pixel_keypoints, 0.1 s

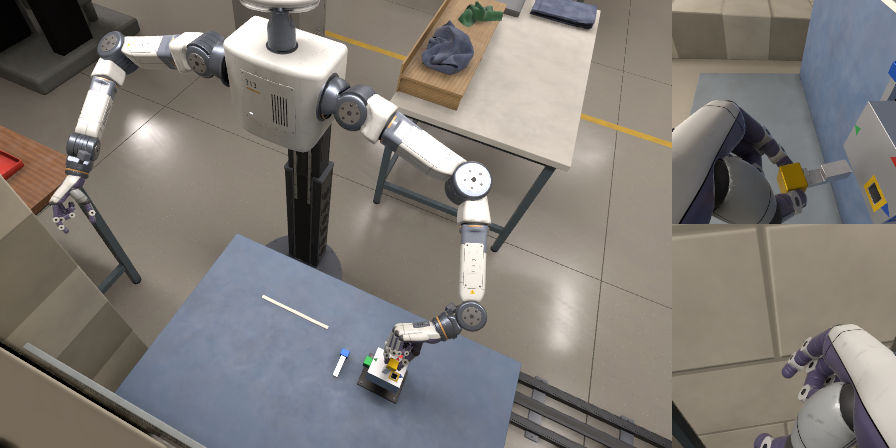R -740 -1 1209, 31 91 29, -76 42 -50, 37, tips 14 11 124, 15 82 125, 6 43 74, -10 40 66, -21 39 60. L 141 341 1044, -44 89 14, 89 45 -5, 9, tips 15 -28 124, 16 -60 125, 6 -45 63, -9 -42 57, -20 -38 54. Base. Camera 1224, 6 -58 -81

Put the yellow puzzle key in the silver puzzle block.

R223440500256491502231505498t500500500i500500500m500500499r500500500l500500500 L581644497566709499558704501t506461482i508536480m500500500r500500499l500499500 B500500500
